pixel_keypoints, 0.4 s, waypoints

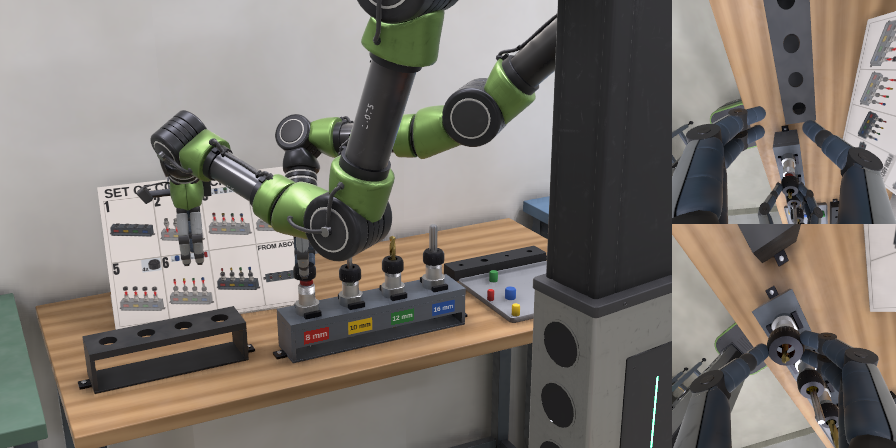R -59 76 1798, 3 94 35, 0 -35 94, 33, tips 0 -25 145, 12 25 147, -12 25 147. L -257 48 1724, 4 94 34, -14 -33 93, 41, tips 0 29 145, 12 -28 147, -12 -29 147. Base. Camera 1690, -3 -94 -35

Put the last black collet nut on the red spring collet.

R466485504469580508468569500t500509497i500491498m500491498 L351443500357528501357548498t500500500i500500500m500499500 B500500500
